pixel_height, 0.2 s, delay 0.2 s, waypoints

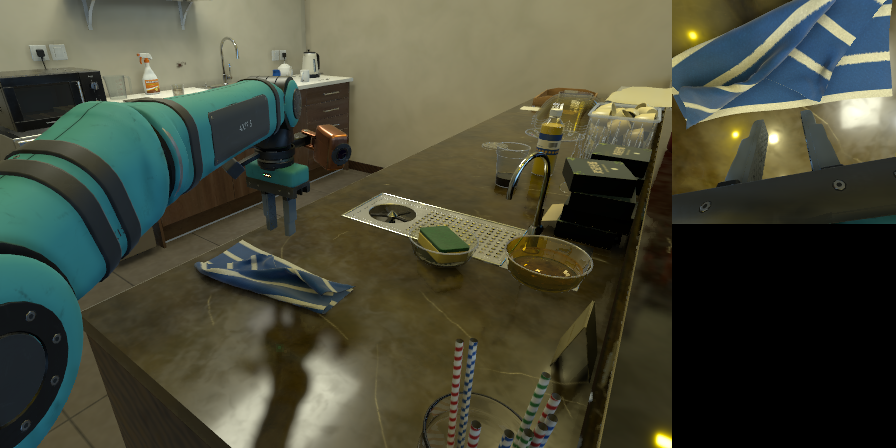R -104 333 681, 1 100 0, -83 1 56, 34. Camera 424, 0 44 90, 100 0 0

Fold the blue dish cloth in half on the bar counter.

R264226076500473501500
